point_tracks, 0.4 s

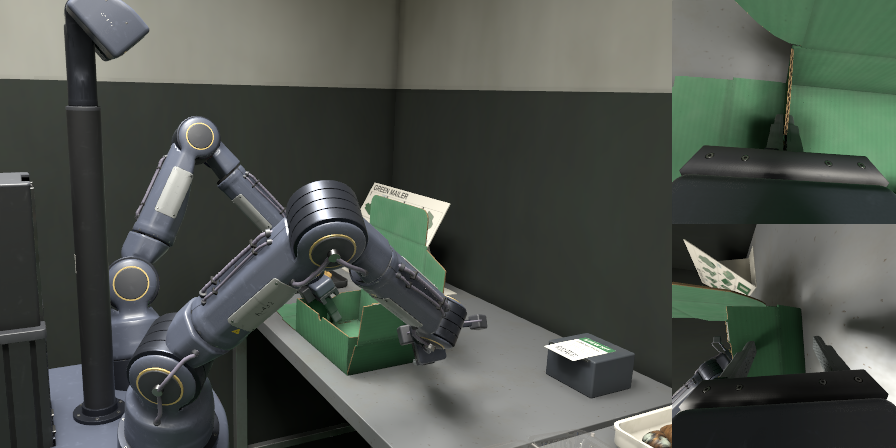R 150 218 1228, -8 28 96, 21 94 -26, 82. L -3 223 1546, 43 81 40, 45 19 -87, 2. Base. Camera 559, 2 -98 -20
0: (426.0, 328.4, 1.113)
1: (406.5, 309.9, 1.241)
2: (419.1, 362.3, 1.215)
10: (311.9, 276.3, 1.497)
11: (335.9, 316.1, 1.536)
12: (331.7, 313.2, 1.555)
base: (0.000, 0.000, 0.000)

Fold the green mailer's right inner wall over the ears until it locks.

0: (409.0, 317.5, 1.159)
1: (391.8, 300.7, 1.288)
2: (403.7, 351.1, 1.261)
10: (312.3, 276.3, 1.496)
11: (336.0, 315.9, 1.536)
12: (332.1, 313.2, 1.554)
